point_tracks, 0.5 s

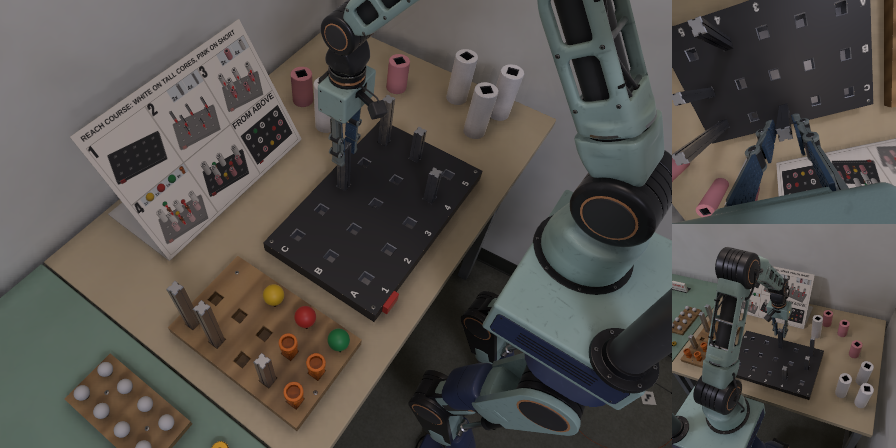R 17 -148 1054, -1 56 83, -58 67 -46, 30. Camera 929, 0 -57 -82
0: (345.2, 103.1, 0.955)
1: (350.9, 140.9, 1.066)
2: (336.4, 156.1, 1.042)

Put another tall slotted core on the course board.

0: (335.0, 73.8, 0.862)
1: (342.3, 118.5, 0.973)
2: (326.2, 134.6, 0.950)
